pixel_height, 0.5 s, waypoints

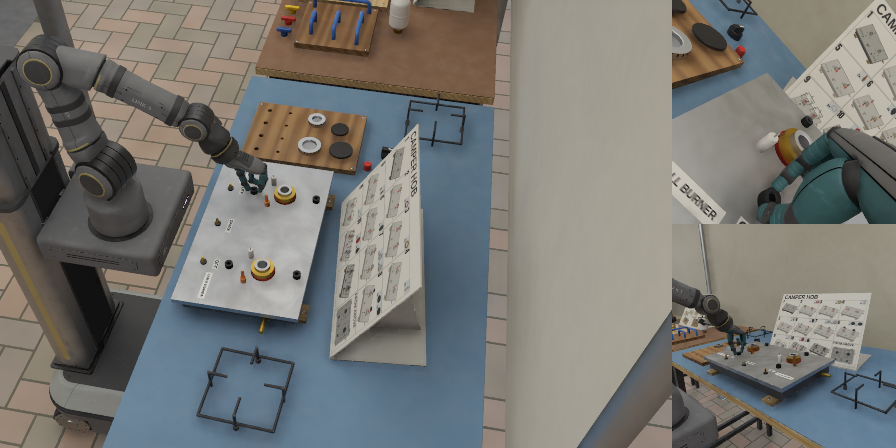R -151 1170 1115, 1 100 0, 99 -1 -17, 7, tips 13 25 105, 13 52 105, 5 38 53. Base. Camera 1229, 2 76 65, 100 -3 0

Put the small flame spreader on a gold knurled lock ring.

R253187060500500500509t501494500i500508500m500499507 B500500500
